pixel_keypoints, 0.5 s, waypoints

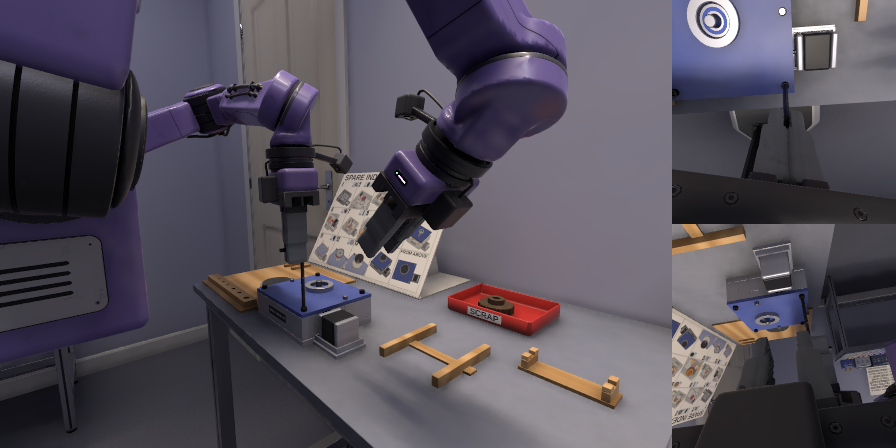R 53 21 406, -41 64 65, -79 11 -61, 24. L -60 44 492, 3 99 14, 38 12 -92, 4. Base. Camera 253, -2 -99 -14

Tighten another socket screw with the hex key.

R603414503555519503531527503 L456424509458548512461543506 B500500500
